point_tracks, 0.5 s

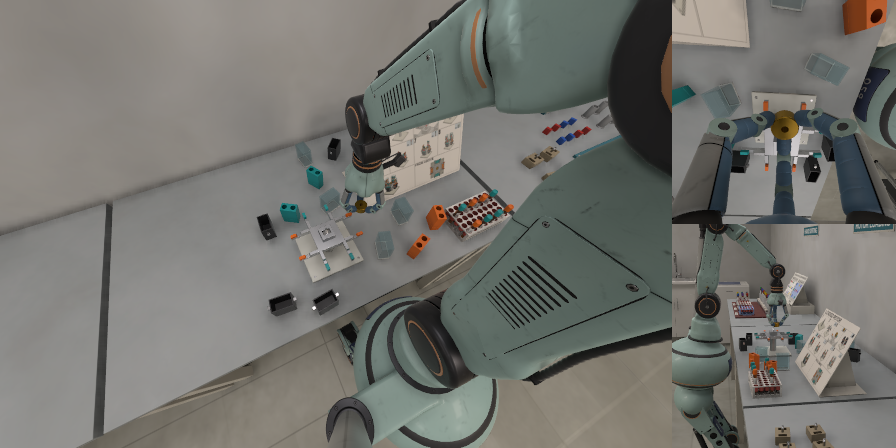R 64 -50 584, 1 49 87, -3 87 -49, 25, tips 0 -20 146, 19 11 146, -18 10 146. Base. Camera 665, 0 -50 -87
0: (364.3, 171.8, 0.479)
1: (359.5, 196.7, 0.595)
2: (359.9, 211.1, 0.572)
3: (0.000, -0.020, 0.146)
4: (0.019, 0.011, 0.146)
5: (-0.018, 0.010, 0.146)
base: (0.000, 0.000, 0.000)

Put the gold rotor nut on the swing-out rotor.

0: (323.4, 191.5, 0.470)
1: (323.2, 216.1, 0.580)
2: (328.0, 225.4, 0.567)
3: (0.000, -0.005, 0.139)
4: (-0.001, -0.001, 0.135)
5: (0.000, -0.002, 0.135)
